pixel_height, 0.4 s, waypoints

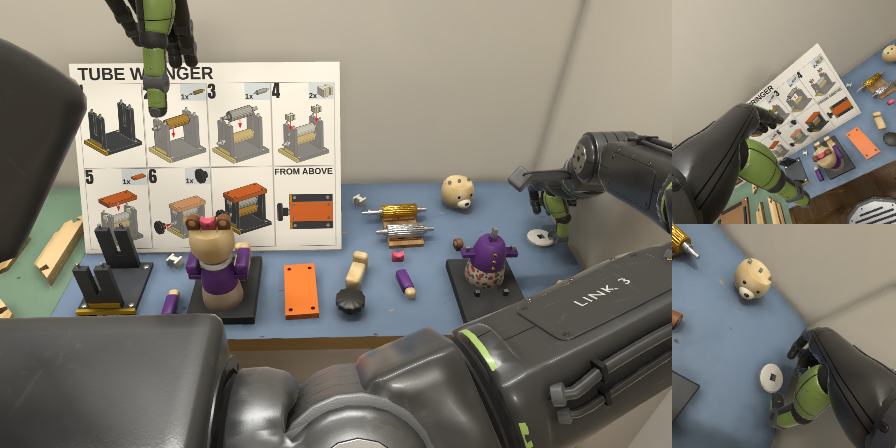R 349 513 640, 14 99 1, -6 0 100, 33, tips 15 13 110, 15 80 111, 6 43 74, -10 41 66, -21 40 60. L -158 185 460, 0 100 0, 4 0 -100, 96, tips 15 12 123, 21 -106 124, 4 -106 125, -13 -107 122, -28 -104 102. Camera 546, 0 62 78, 100 0 0

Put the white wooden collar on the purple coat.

R543226031500500500501t500499500i500500500m500500501r500499500l500499500 L171076361500500500500
